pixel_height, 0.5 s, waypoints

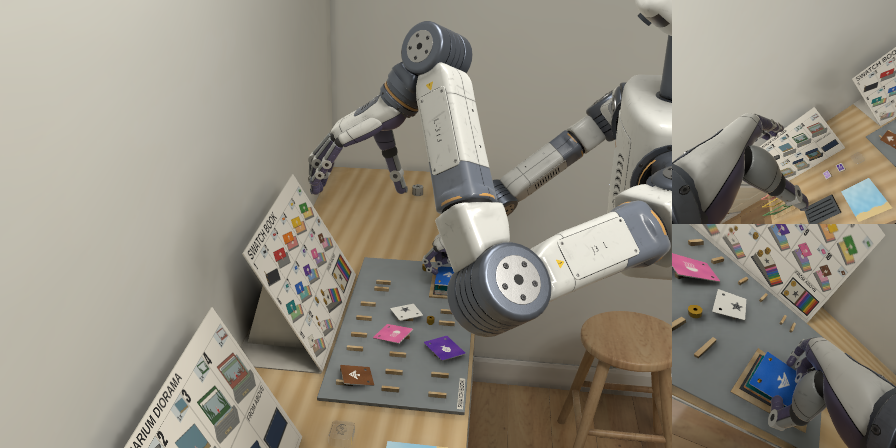R 251 975 1783, 2 100 0, -98 2 18, 33, tips 16 15 111, 15 79 111, 6 45 63, -10 42 56, -22 42 51. L 26 466 1132, 0 100 0, 98 0 -19, 96, tips 15 12 123, 21 -106 124, 4 -106 125, -13 -107 122, -28 -104 102. Base. Camera 1015, -1 42 91, 100 2 0

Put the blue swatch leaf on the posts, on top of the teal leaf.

R448279027498497501484t500506499i501494498m500500500r500500500l500500500 L359182548 B500500500
